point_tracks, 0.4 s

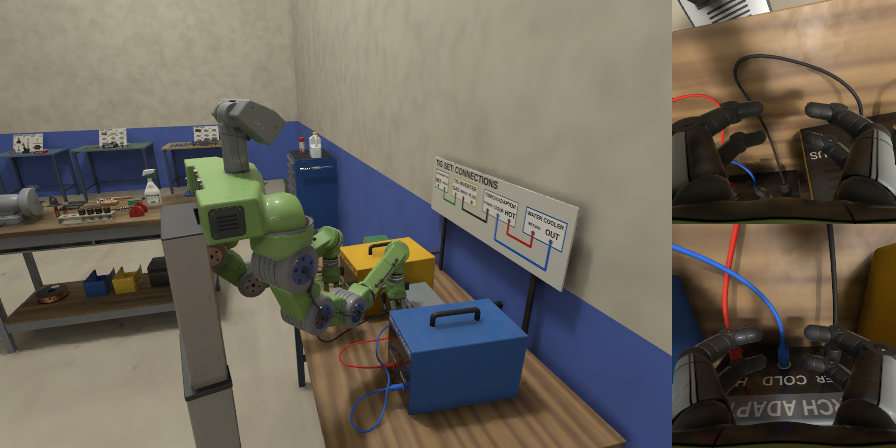R 209 335 1356, 1 94 35, -21 -34 92, 41, tips 18 -29 131, 18 28 131, -18 28 131, -18 -28 131. L -16 287 1404, 3 94 34, -5 -34 94, 40, tips 18 28 131, 18 -28 131, -18 -28 131, -18 28 131. Base. Camera 877, -2 -94 -35
0: (393.6, 285.6, 1.313)
1: (394.9, 319.2, 1.328)
2: (389.1, 309.7, 1.384)
3: (0.018, -0.029, 0.131)
4: (0.018, 0.028, 0.131)
5: (-0.018, 0.028, 0.131)
6: (-0.018, -0.028, 0.131)
10: (329.9, 270.3, 1.363)
11: (330.6, 294.5, 1.432)
12: (331.2, 303.0, 1.376)
13: (0.018, 0.028, 0.131)
14: (0.018, -0.028, 0.131)
15: (-0.018, -0.028, 0.131)
16: (-0.018, 0.028, 0.131)
base: (0.000, 0.000, 0.000)

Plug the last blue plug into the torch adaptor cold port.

0: (375.5, 274.0, 1.282)
1: (378.0, 309.2, 1.291)
2: (372.0, 298.6, 1.356)
3: (0.018, -0.033, 0.132)
4: (0.018, 0.033, 0.132)
5: (-0.018, 0.033, 0.132)
6: (-0.018, -0.033, 0.132)
10: (329.8, 270.3, 1.362)
11: (330.5, 294.5, 1.432)
12: (331.0, 302.9, 1.376)
